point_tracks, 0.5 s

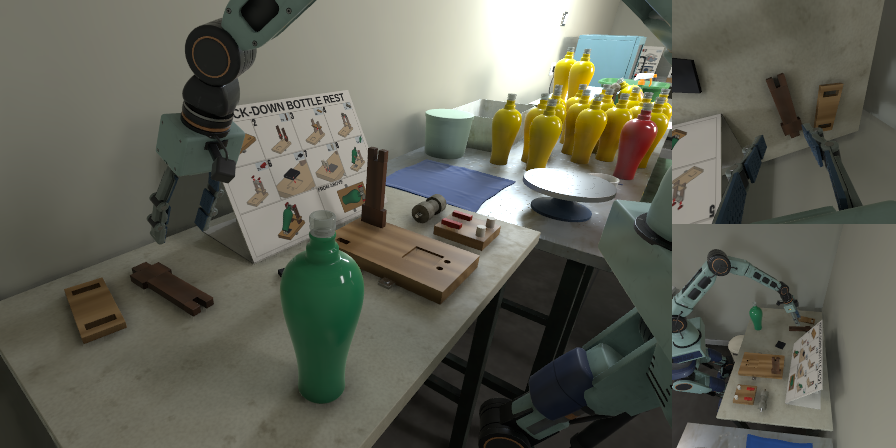R -242 -1 639, -39 73 57, -63 25 -74, 64. Base. Camera 420, 2 -89 -45
0: (195.8, 160.3, 0.571)
1: (204.4, 215.9, 0.670)
2: (155.9, 229.1, 0.608)
base: (0.000, 0.000, 0.000)

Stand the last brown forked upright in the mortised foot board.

0: (183.5, 204.1, 0.580)
1: (195.2, 247.6, 0.685)
2: (149.3, 268.9, 0.623)
